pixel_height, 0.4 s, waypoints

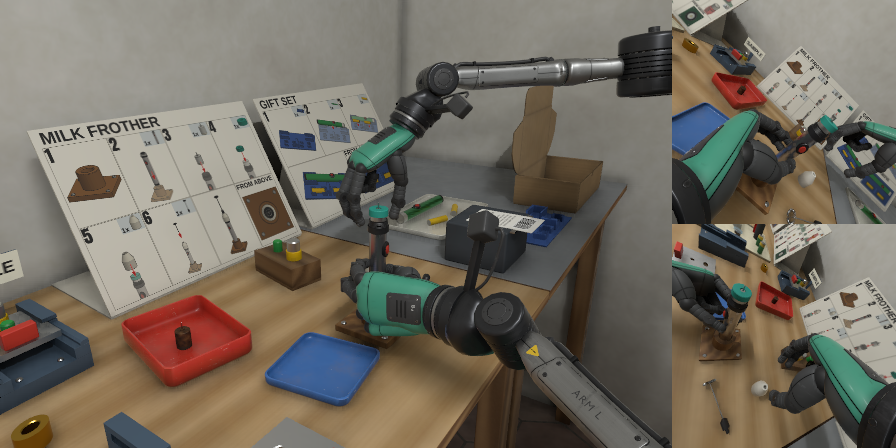R 56 259 762, 0 100 -1, -95 -1 -32, 44, tips 15 17 124, 24 76 126, 7 76 125, -10 41 66, -21 39 59. L 47 293 626, -6 17 98, 100 0 6, 17, tips 14 -29 124, 24 -61 126, 6 -61 125, -10 -43 56, -22 -41 51. Base. Camera 383, -1 34 94, 100 2 0

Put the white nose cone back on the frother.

R373267027500500500499t500500500i500500500m500500500r500500499l500500500 L375270089500500500485t503481494i498512496m500508497r500501500l501501501
